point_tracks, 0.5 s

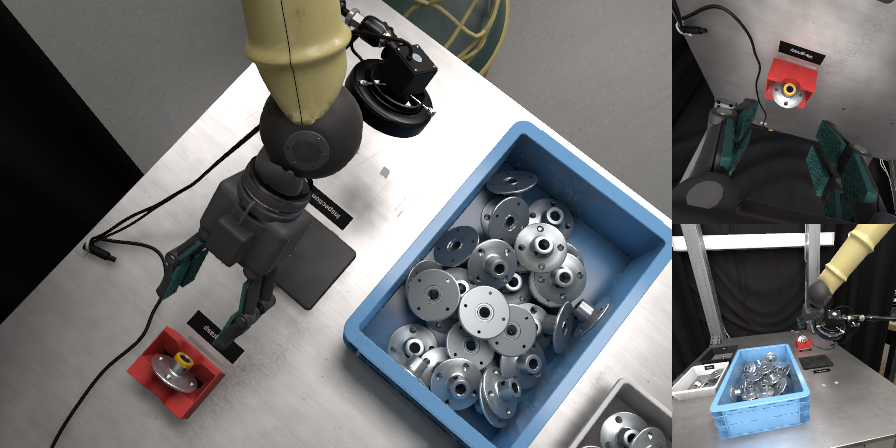R -129 79 746, -47 70 54, 76 63 -15, 65. Camera 1697, 0 -24 -97
0: (256.2, 217.9, 0.681)
1: (176.6, 273.6, 0.752)
2: (238.3, 328.5, 0.739)

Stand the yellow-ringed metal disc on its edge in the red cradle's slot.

done
